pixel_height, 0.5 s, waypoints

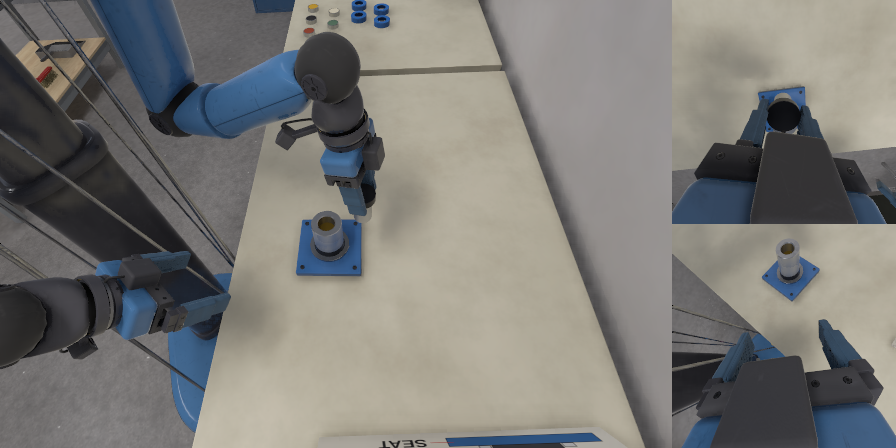R -236 462 217, 48 71 51, 73 0 -68, 94. L 11 453 358, 17 98 -6, -34 0 -94, 44. Base. Camera 634, -6 83 56, 100 7 0

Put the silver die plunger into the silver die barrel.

R198280172 L323193179500500500490 B500500500
